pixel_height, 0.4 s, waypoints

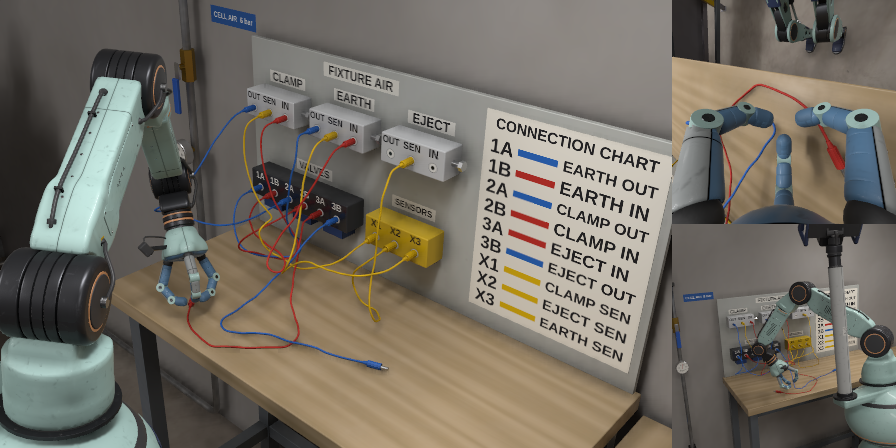R -272 833 1275, 22 81 -55, -30 59 75, 27, tips 0 -21 132, 19 11 133, -18 11 133. Base. Camera 880, 0 46 89, 100 0 0

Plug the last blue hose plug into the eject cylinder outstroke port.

R208275130506475494492t500502500i495497498m505497498 B500500500
